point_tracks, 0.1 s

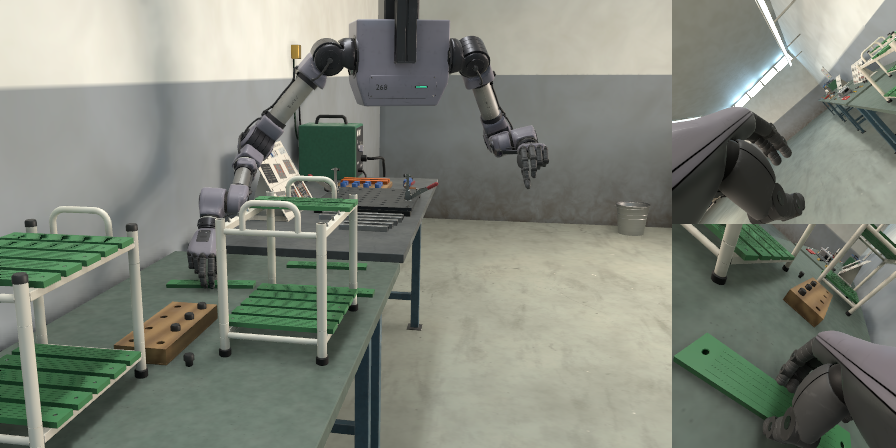R -329 151 1846, 1 98 21, -9 21 -97, 36, tips 15 18 124, 22 68 126, 5 69 125, -11 40 61, -27 38 56. L 523 -123 1894, -3 89 -45, 15 45 88, 43, tips 15 -18 124, 23 -76 126, 5 -75 126, -11 -40 66, -27 -38 60. Base. Camera 556, 0 -98 -21
0: (208.4, 235.9, 1.821)
1: (213.1, 277.1, 1.874)
2: (207.6, 283.2, 1.819)
3: (0.015, 0.018, 0.124)
4: (0.022, 0.068, 0.126)
5: (0.005, 0.069, 0.125)
6: (-0.011, 0.040, 0.061)
7: (-0.027, 0.038, 0.056)
10: (523.9, 140.5, 1.948)
11: (526.6, 183.4, 1.921)
12: (528.9, 171.6, 1.866)
13: (0.015, -0.018, 0.124)
14: (0.023, -0.076, 0.126)
15: (0.005, -0.075, 0.126)
16: (-0.011, -0.040, 0.066)
17: (-0.027, -0.038, 0.060)
base: (0.000, 0.000, 0.000)

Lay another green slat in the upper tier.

0: (208.1, 231.1, 1.818)
1: (212.0, 273.3, 1.863)
2: (207.9, 277.7, 1.823)
3: (0.017, 0.040, 0.119)
4: (0.021, 0.056, 0.122)
5: (0.005, 0.059, 0.122)
6: (-0.011, 0.041, 0.058)
7: (-0.027, 0.038, 0.054)
10: (523.8, 140.4, 1.947)
11: (526.6, 183.3, 1.921)
12: (528.8, 171.6, 1.866)
16: (-0.012, -0.040, 0.065)
17: (-0.027, -0.038, 0.059)
